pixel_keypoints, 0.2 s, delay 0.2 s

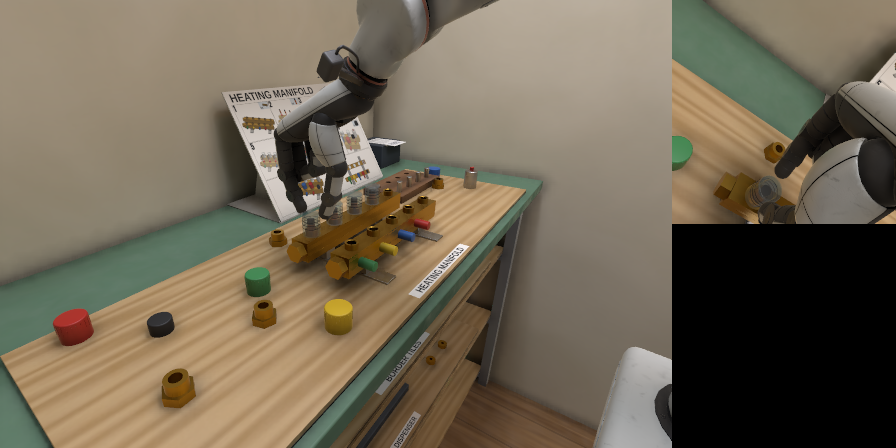R -38 -31 582, 2 91 40, -78 -24 58, 17, tips 21 39 176, 22 90 178, 9 64 89, -14 61 80, -31 59 72. Base. Camera 321, -2 -91 -41

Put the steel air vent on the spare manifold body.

R508325571521438562499431569t500492500i499512500m500496512r500497508l500497507 B500500500
